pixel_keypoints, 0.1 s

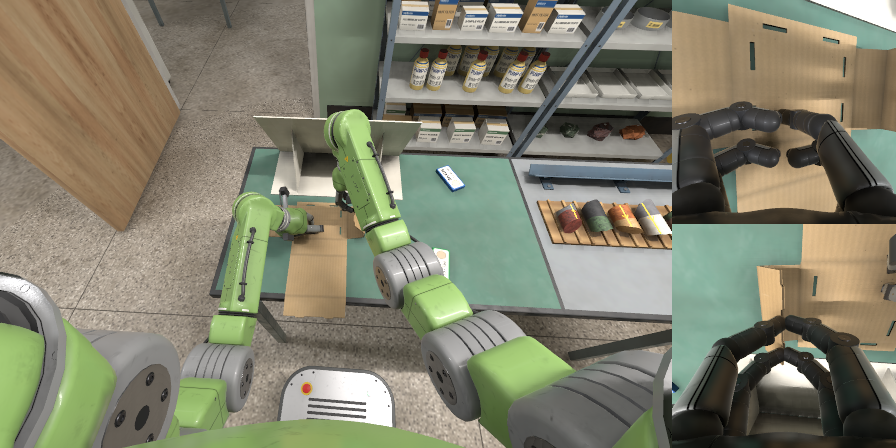R 49 -57 802, 10 52 85, -99 3 10, 0, tips 18 -4 147, 18 7 147, -18 4 146, -18 -5 146. L -79 10 842, 38 14 92, 92 -15 -35, 0, tips 0 -2 146, 18 -11 108, -18 -11 108, -18 11 108. Base. Head 4 58. Camera 1597, 0 -53 -85

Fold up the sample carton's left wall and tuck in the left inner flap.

R519416475521461480514461478t500506497i500490495m500493497r500508496 L451499511475507510469509510t500497498i500500500m500500500r500500500 B500500500
